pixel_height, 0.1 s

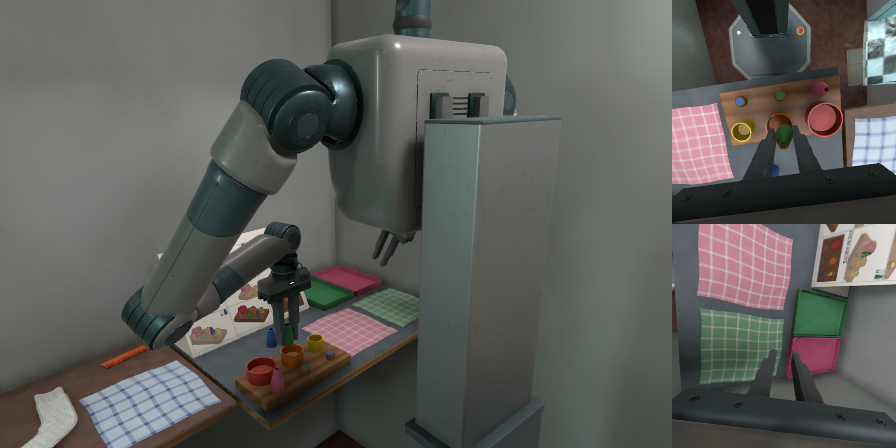R 135 490 1366, -31 90 31, -61 -44 66, 28. L -132 558 991, 0 100 0, -71 0 -71, 29. Base. Camera 658, 0 26 97, 100 2 0

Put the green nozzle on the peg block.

R379258168 L302349088499500500496 B500500500
